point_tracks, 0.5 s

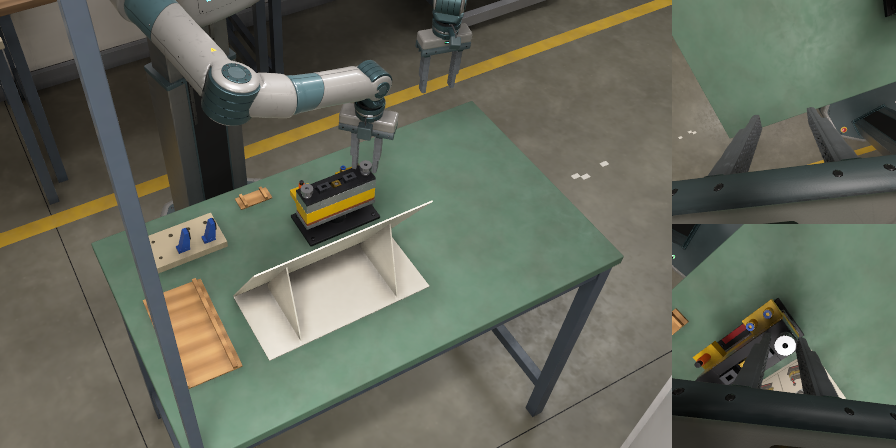R 70 -144 1883, -3 64 77, 97 21 -15, 38. L 263 -364 2030, -2 64 77, -96 21 -20, 68. Base. Camera 1506, 2 -64 -77
0: (366.9, 126.8, 1.791)
1: (352.5, 160.9, 1.887)
2: (375.8, 165.7, 1.879)
10: (441.8, 45.8, 1.938)
11: (420.1, 86.3, 2.021)
12: (451.5, 80.5, 2.039)
base: (0.000, 0.000, 0.000)

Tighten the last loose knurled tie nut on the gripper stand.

0: (366.7, 126.9, 1.791)
1: (358.0, 170.7, 1.867)
2: (369.9, 156.1, 1.899)
10: (441.9, 45.8, 1.938)
11: (420.2, 86.3, 2.021)
12: (451.6, 80.5, 2.039)
